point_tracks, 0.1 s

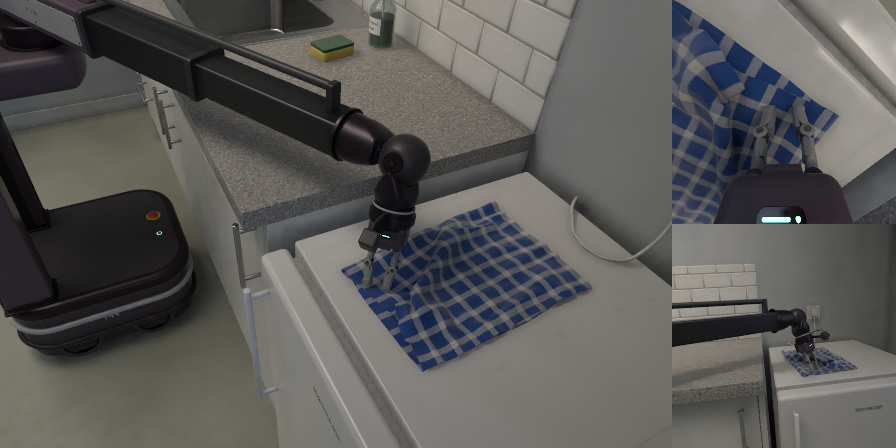R 65 87 819, -16 91 38, -92 -28 27, 19. Camera 1473, 3 -75 -66
0: (392.6, 207.6, 0.774)
1: (388.6, 282.5, 0.814)
2: (365.2, 274.9, 0.824)

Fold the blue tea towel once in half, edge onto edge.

0: (392.2, 208.4, 0.774)
1: (388.4, 283.0, 0.814)
2: (365.1, 275.5, 0.825)
